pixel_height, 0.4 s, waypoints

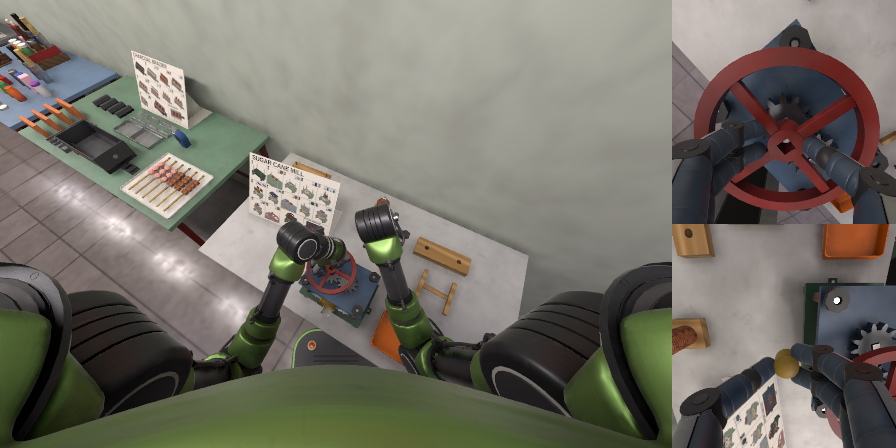R 117 647 312, 1 100 1, -42 1 -91, 11, tips 0 -15 145, 12 14 147, -12 12 146. L -17 681 237, 0 100 -1, 96 1 30, 29, tips 0 23 144, 12 -23 146, -12 -23 146. Base. Head 0 60. Camera 954, 0 87 50, 100 0 0

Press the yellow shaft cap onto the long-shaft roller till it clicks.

R372240307500500500489t500514494i500486494m500490496 L330267266500500500485t500470487i500527488m500527488 E500500
